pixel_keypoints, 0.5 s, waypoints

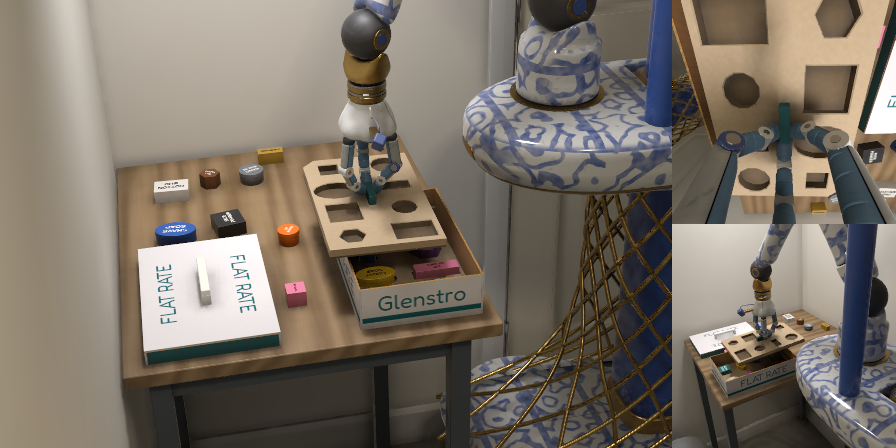R 52 -64 1785, 3 87 50, -94 -15 31, 9, tips 0 -12 146, 12 7 146, -9 6 146. Base. Camera 959, -5 -87 -50

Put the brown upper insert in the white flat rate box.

R561369480566475481553471480t500515492i484487489m515490490 B500500500
